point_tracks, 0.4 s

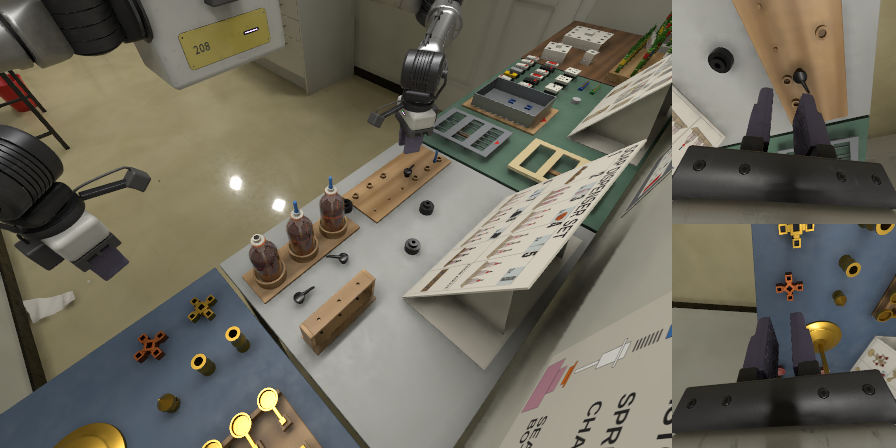R -336 56 448, 3 63 78, 85 39 -35, 16. L 177 -194 739, 3 62 78, -23 -75 61, 23. Base. Camera 608, -3 -63 -78
0: (41.8, 206.5, 0.354)
1: (98.6, 255.9, 0.454)
2: (113.2, 266.6, 0.441)
10: (417.0, 95.7, 0.646)
11: (405.0, 137.6, 0.753)
12: (411.8, 148.2, 0.726)
base: (0.000, 0.000, 0.000)

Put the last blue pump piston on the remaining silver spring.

0: (41.8, 206.6, 0.354)
1: (98.6, 256.0, 0.454)
2: (113.2, 266.7, 0.441)
10: (441.8, 96.3, 0.712)
11: (427.7, 134.7, 0.819)
12: (434.6, 144.3, 0.792)
